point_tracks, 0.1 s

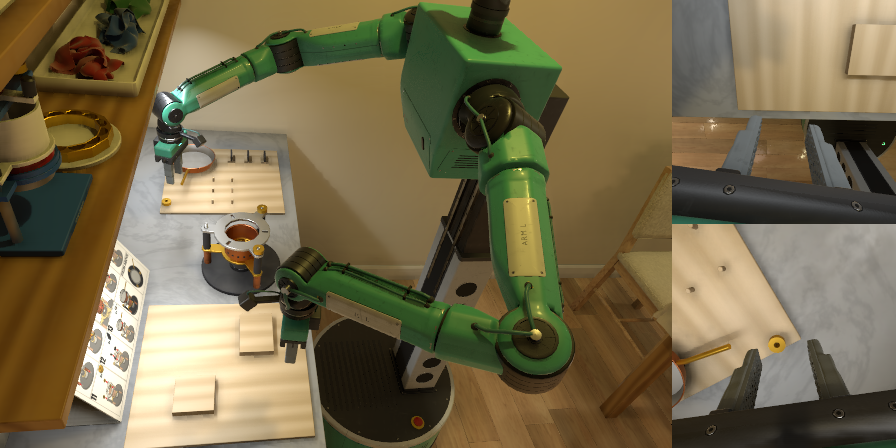R -463 -141 1399, -14 75 65, -18 62 -76, 44. L -87 240 960, -14 75 64, 1 -65 76, 42. Base. Camera 1015, 14 -75 -65
0: (170.0, 137.4, 1.322)
1: (178.1, 167.6, 1.424)
2: (168.6, 179.8, 1.375)
10: (296.3, 306.1, 0.882)
11: (292.0, 332.4, 0.983)
12: (289.3, 358.8, 0.936)
base: (0.000, 0.000, 0.000)

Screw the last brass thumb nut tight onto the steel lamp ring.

0: (162.2, 133.1, 1.332)
1: (170.7, 163.2, 1.434)
2: (161.4, 175.3, 1.386)
10: (296.4, 306.0, 0.882)
11: (292.1, 332.3, 0.983)
12: (289.5, 358.8, 0.936)
